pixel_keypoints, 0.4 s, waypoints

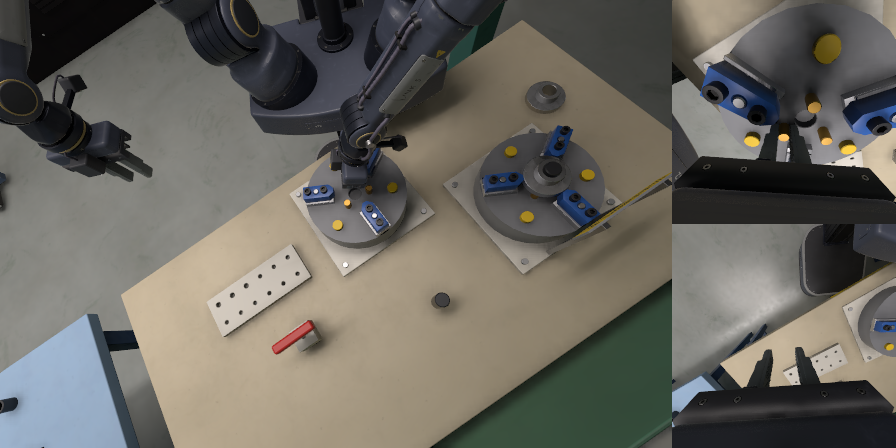R -386 -99 609, 20 29 94, 97 -18 -15, 32. L 26 -104 738, -9 31 95, 6 95 -30, 15. Base. Camera 763, -19 -29 -94

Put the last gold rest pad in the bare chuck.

R241372500 L517393500511447497509419503 B500500500
